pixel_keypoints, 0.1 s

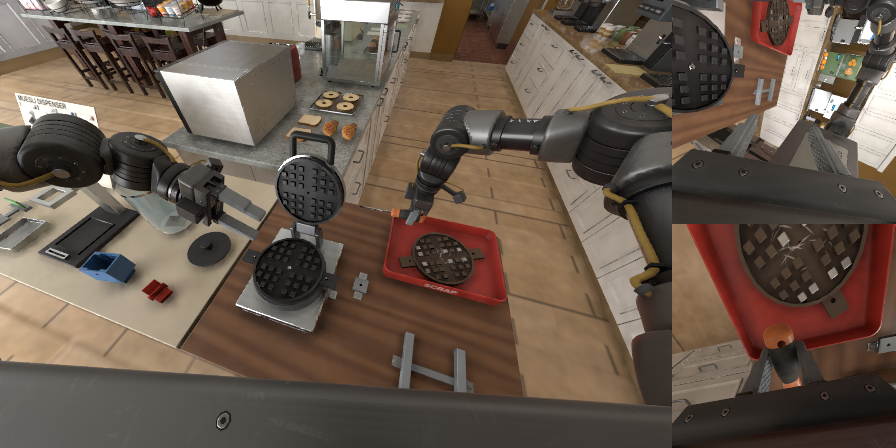R 232 -24 692, -7 61 79, -30 74 -60, 33. L -150 0 408, 85 50 16, 42 -46 -79, 70. Base. Camera 1470, 0 -63 -78

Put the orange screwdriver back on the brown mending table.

R588444500573483486573490514 L355448501
